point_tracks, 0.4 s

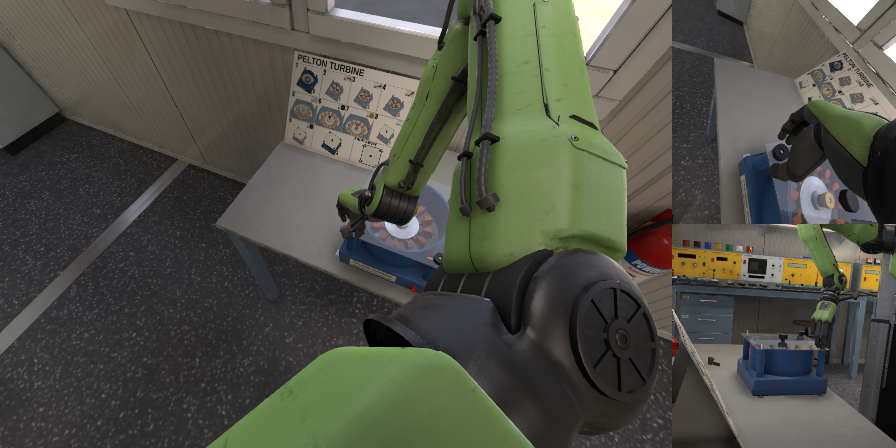R 39 2 678, 4 56 83, -43 -74 52, 39, tips 15 20 124, 24 74 125, 7 74 125, -10 41 63. Base. Head -37 57. Camera 748, 0 -54 -84
0: (351.9, 190.4, 0.579)
1: (357.2, 233.2, 0.663)
2: (345.8, 214.6, 0.694)
3: (0.015, 0.020, 0.124)
4: (0.024, 0.074, 0.125)
5: (0.007, 0.074, 0.125)
6: (-0.010, 0.041, 0.063)
base: (0.000, 0.000, 0.000)
head: (-0.651, 1.001)

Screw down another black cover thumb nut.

0: (350.6, 188.2, 0.582)
1: (359.0, 231.5, 0.663)
2: (343.7, 215.4, 0.694)
3: (0.015, 0.019, 0.124)
5: (0.007, 0.073, 0.125)
6: (-0.010, 0.041, 0.065)
